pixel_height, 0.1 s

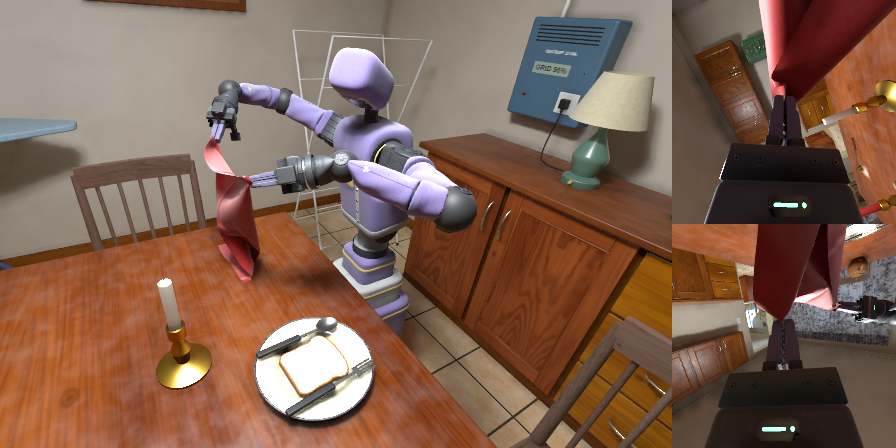R -297 287 891, -2 50 -86, 100 0 -3, 2. L -142 291 641, -97 25 3, 22 88 -42, 2. Camera 596, 3 51 86, 100 -6 0

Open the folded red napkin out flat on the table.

R217130324495499500498 L259174319486508506498
